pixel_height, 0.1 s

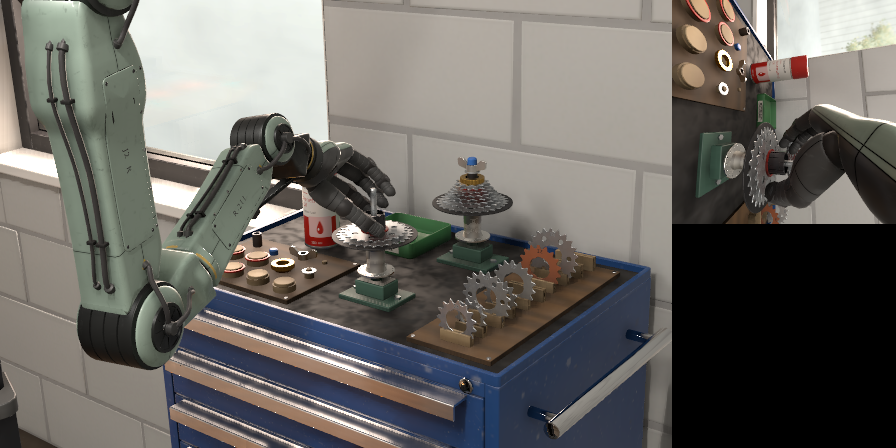R 32 531 1552, 71 70 8, 0 -11 99, 60, tips 19 16 149, 28 95 150, 5 96 150, -16 96 146. Base. Camera 656, -2 33 94, 100 5 0

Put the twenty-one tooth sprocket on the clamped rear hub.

R372212130t500500500i500500500m500500501r500501500
